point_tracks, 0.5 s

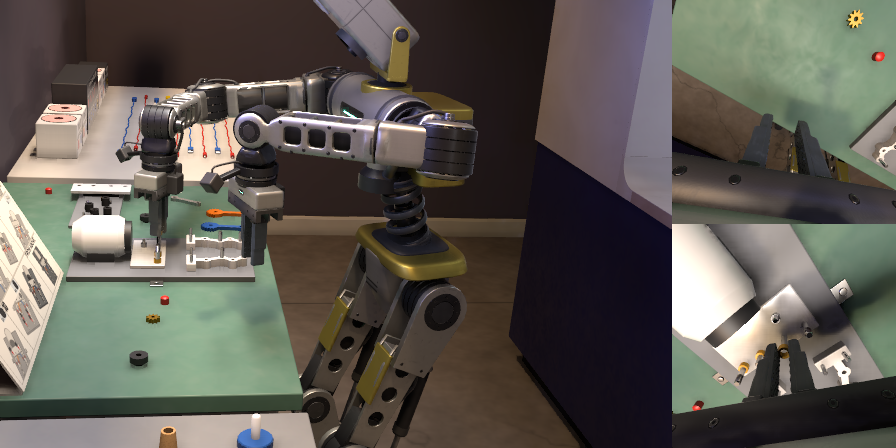R -343 8 1678, -7 94 33, 27 -30 92, 12. L -134 48 1397, -7 94 33, -48 -32 81, 26. Base. Camera 1547, 7 -94 -33
0: (157.7, 167.2, 1.638)
1: (153.6, 229.6, 1.663)
2: (161.1, 224.5, 1.692)
10: (254.7, 181.4, 1.357)
11: (246.1, 247.7, 1.416)
12: (257.7, 257.8, 1.379)
base: (0.000, 0.000, 0.000)

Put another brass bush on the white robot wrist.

0: (157.7, 177.8, 1.645)
1: (154.9, 238.7, 1.675)
2: (159.6, 235.4, 1.694)
10: (254.6, 181.3, 1.358)
11: (246.0, 247.6, 1.416)
12: (257.6, 257.7, 1.379)
